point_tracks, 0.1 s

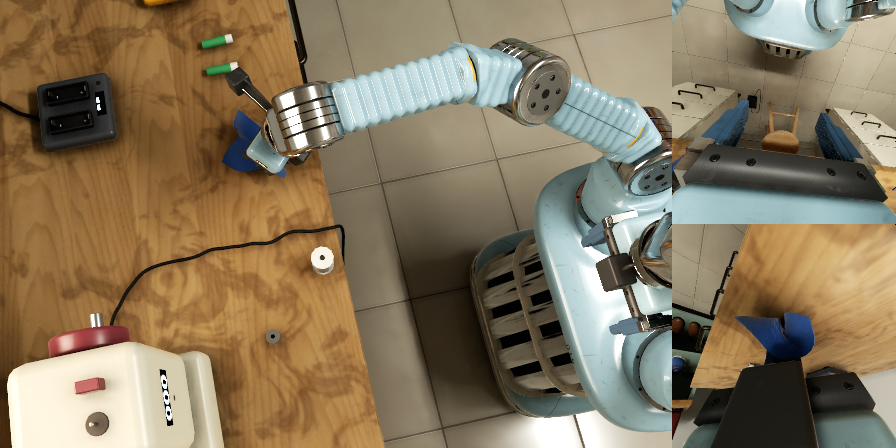R -111 -116 957, -35 3 94, -52 83 -22, 5. L 318 68 747, 1 27 96, 21 94 -26, 94. Camera 920, -1 -27 -96
0: (282.7, 132.1, 0.845)
1: (265.0, 138.6, 0.960)
2: (256.0, 151.9, 0.954)
10: (659.0, 259.3, 0.631)
11: (626.0, 329.9, 0.732)
12: (594.1, 234.9, 0.762)

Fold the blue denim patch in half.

0: (283.1, 134.0, 0.851)
1: (265.7, 139.7, 0.967)
2: (256.2, 153.9, 0.961)
10: (659.1, 259.4, 0.631)
11: (625.9, 329.9, 0.732)
12: (594.0, 234.9, 0.762)
